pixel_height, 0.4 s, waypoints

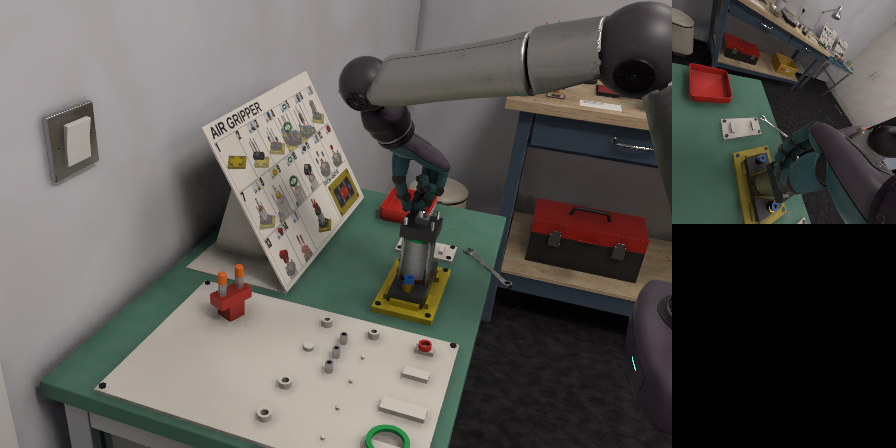R 151 437 943, 0 100 0, 90 0 43, 2, tips 15 39 124, 23 58 125, 6 53 125, -10 40 65, -21 39 58. Base. Camera 588, 3 46 89, 100 -6 0

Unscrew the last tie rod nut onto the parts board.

R412202151500441500498t500506498i499496499m500497499r500500496l501500496 B500500500
